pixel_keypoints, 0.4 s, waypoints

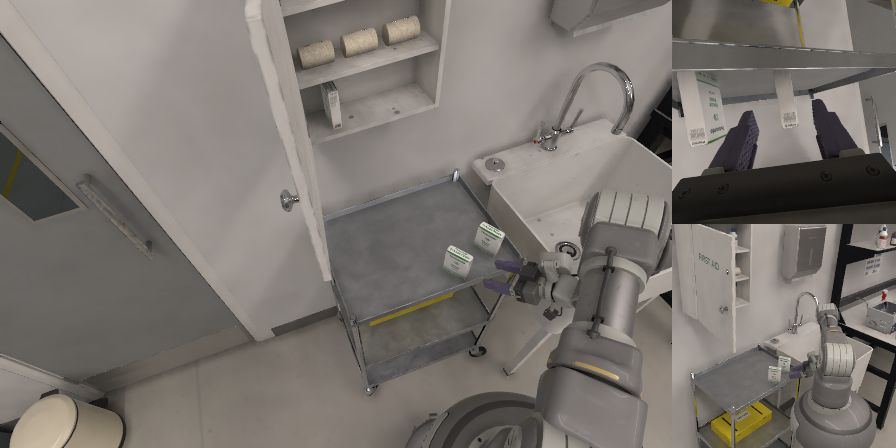R 424 135 979, -64 -12 76, -62 66 -42, 60. Camera 997, -12 -60 -79

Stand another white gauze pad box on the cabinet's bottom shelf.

R664568561
